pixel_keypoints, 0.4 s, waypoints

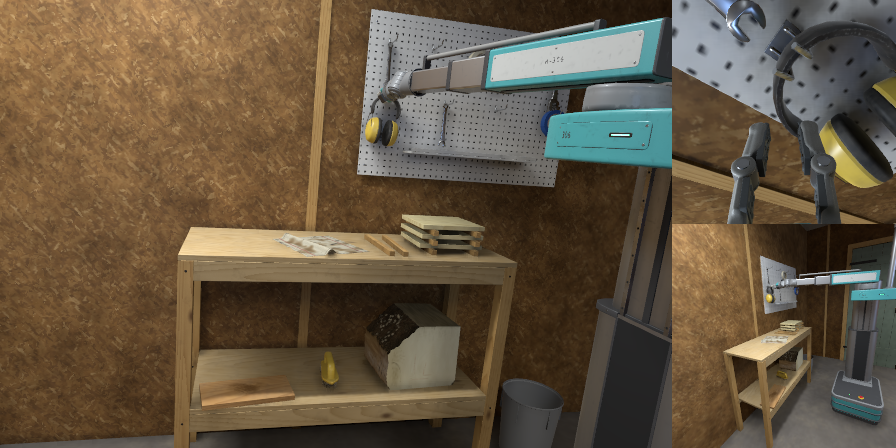R 173 -468 1710, -20 -6 98, 60 78 17, 19. Camera 1242, 8 -98 -17

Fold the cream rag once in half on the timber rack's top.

R547298456533310460542323458
